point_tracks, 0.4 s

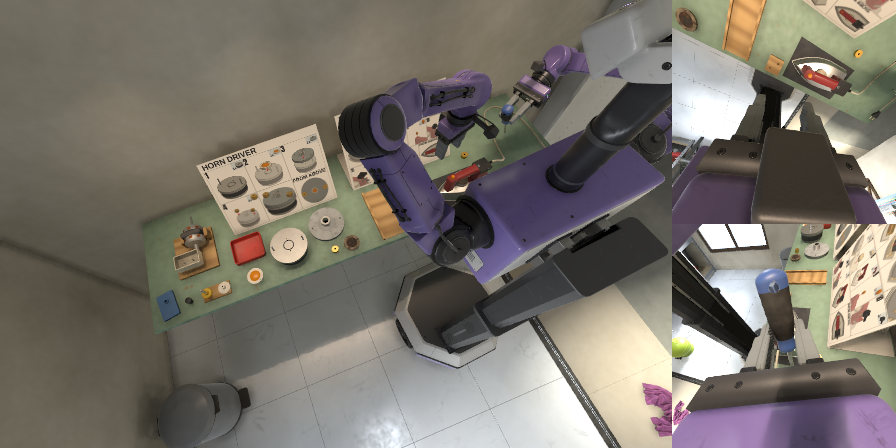R 557 -348 1051, -62 73 27, -63 -67 39, 31. L 318 -215 919, 9 41 91, 80 -58 18, 51. Base. Camera 1108, -9 -42 -90
0: (536.2, 84.2, 1.019)
1: (513.5, 119.9, 1.041)
2: (500.5, 111.4, 1.061)
10: (457.8, 117.0, 0.810)
11: (456.2, 140.3, 0.926)
12: (437.8, 153.7, 0.913)
base: (0.000, 0.000, 0.000)

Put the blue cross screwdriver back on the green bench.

0: (550.7, 75.9, 1.024)
1: (521.4, 110.6, 1.090)
2: (513.8, 102.7, 1.108)
10: (434.3, 137.9, 0.821)
11: (435.4, 158.7, 0.936)
12: (416.9, 172.2, 0.922)
